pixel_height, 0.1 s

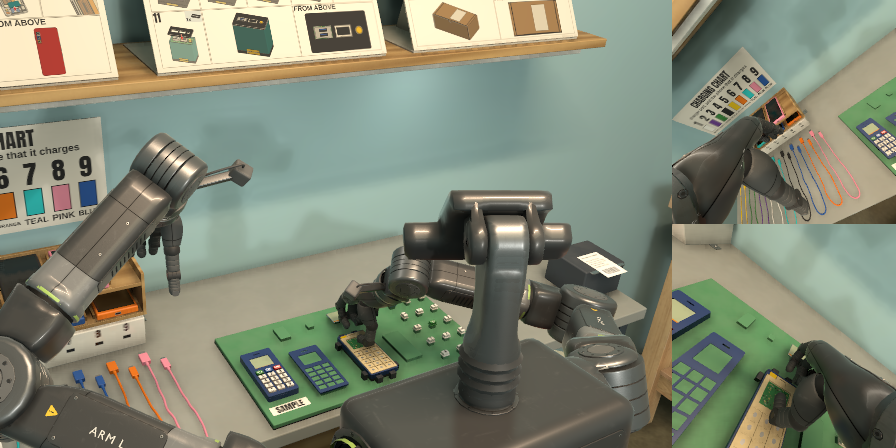R 87 841 1158, -6 100 -4, -53 0 85, 21, tips 17 22 107, 17 72 107, 7 44 73, -10 40 63, -22 40 57. L -215 561 915, 0 100 0, 49 0 -87, 96, tips 15 12 123, 21 -106 124, 4 -106 125, -13 -107 122, -28 -104 102. Base. Camera 864, 3 46 89, 100 -6 0

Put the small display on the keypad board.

R352328037500500500501t500500500i500500500m500500500r500500502l500500502 B500500500
